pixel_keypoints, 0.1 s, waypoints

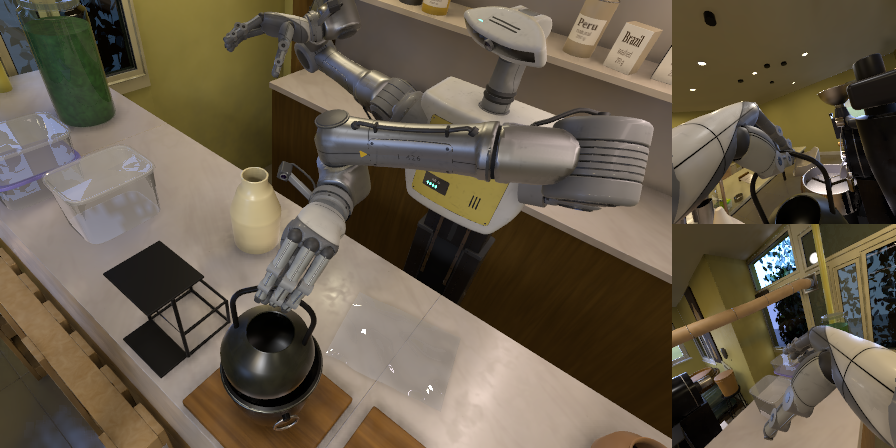R -183 -371 879, -53 83 -19, -84 -54 1, 104, tips 9 -10 133, 25 112 135, 7 113 135, -11 113 131. L -86 92 511, -50 86 -7, -15 0 99, 0, tips 18 -45 133, 25 -51 134, 6 -48 131, -11 -48 130. Camera 734, 11 -73 -68

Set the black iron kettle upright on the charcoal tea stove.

R447188500440270499393225499 L481484503434601509434606500t502464480i493524486m500503498r500501500
